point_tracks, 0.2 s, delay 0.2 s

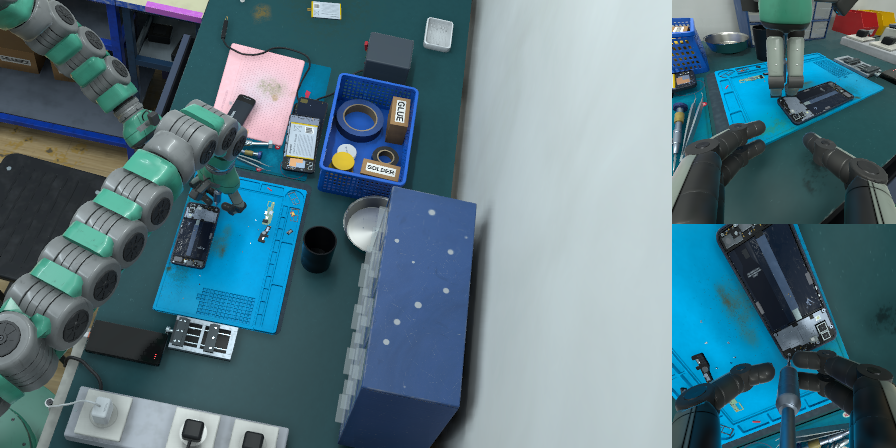R -250 -42 1762, -13 53 84, -83 -52 20, 17, tips 0 -17 130, 12 16 131, -12 17 130. L -344 -114 1779, 59 78 21, -64 61 -47, 40, tips 0 29 145, 12 -28 146, -12 -28 147. Camera 1531, 13 -53 -84
0: (218.2, 170.9, 1.661)
1: (224.6, 207.9, 1.758)
2: (210.8, 199.0, 1.766)
3: (0.000, -0.017, 0.130)
4: (0.012, 0.016, 0.131)
5: (-0.012, 0.017, 0.130)
10: (140.2, 125.3, 1.754)
11: (165.5, 178.2, 1.765)
12: (185.7, 162.2, 1.793)
13: (0.000, 0.029, 0.145)
14: (0.012, -0.028, 0.146)
15: (-0.012, -0.028, 0.147)

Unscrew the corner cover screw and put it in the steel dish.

0: (216.6, 171.3, 1.662)
1: (219.3, 211.1, 1.754)
2: (213.8, 197.4, 1.771)
4: (0.012, 0.017, 0.131)
5: (-0.012, 0.017, 0.131)
10: (140.2, 125.3, 1.754)
11: (165.4, 178.2, 1.765)
12: (185.7, 162.2, 1.794)
